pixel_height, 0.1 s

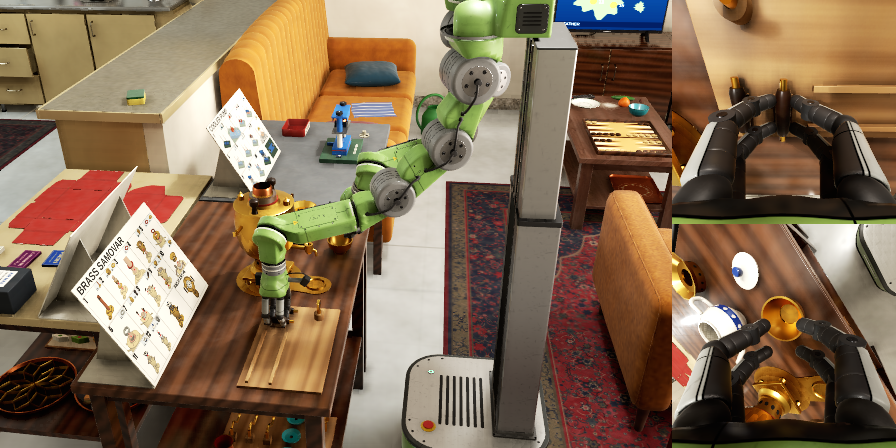R 13 1011 1788, -28 91 30, 62 41 -67, 27, tips 18 -22 147, 18 21 146, -18 22 147, -18 -22 147. L -171 1080 1436, 0 100 0, -15 0 -99, 13, tips 18 14 146, 18 -16 146, -18 -16 146, -18 14 146. Base. Camera 1111, -1 49 87, 100 2 0

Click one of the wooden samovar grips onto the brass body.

R346226099t500500501i500500500m500501500r500500500 L276310054500500500487t500495498i500508498m500507498r500493497 B500500500
